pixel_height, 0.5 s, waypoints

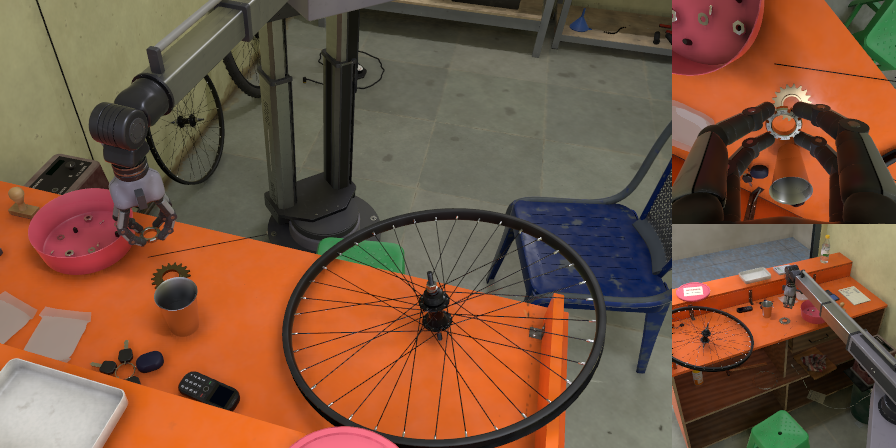R -353 832 821, 0 100 0, 90 0 43, 17, tips 19 -16 146, 18 17 146, -18 18 146, -18 -19 146. Camera 957, 1 70 71, 100 -1 0

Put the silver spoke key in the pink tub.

R075212125500492500485t500512495i501483494m501481493r501520492
